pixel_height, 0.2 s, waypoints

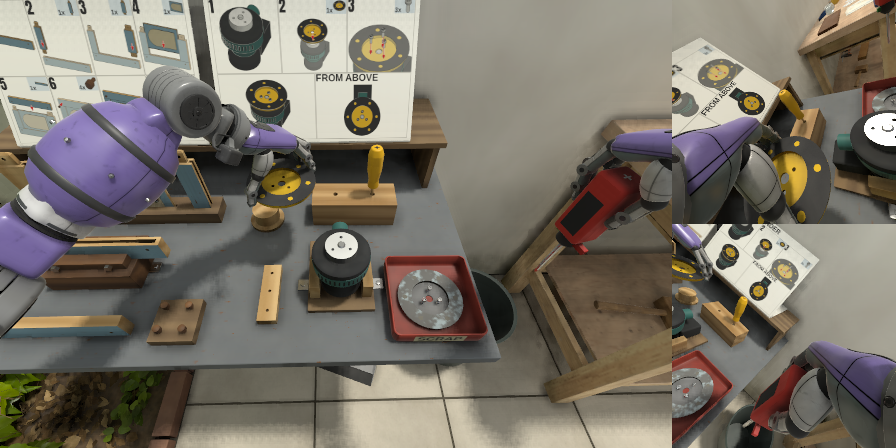R 348 294 275, 0 100 0, -21 0 98, 35, tips 14 21 124, 22 71 125, 5 72 126, -13 67 122. L -96 381 413, 2 100 2, -72 3 -70, 96, tips 16 22 117, 21 -111 122, 4 -111 123, -13 -106 121. Base. Head 0 50. Camera 562, 0 77 64, 100 0 0

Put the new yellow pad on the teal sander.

R598204269500500500485t505542483i498473491m500485495r500496498 L303197181500495500500t498496501i500510503m500505501r500502501
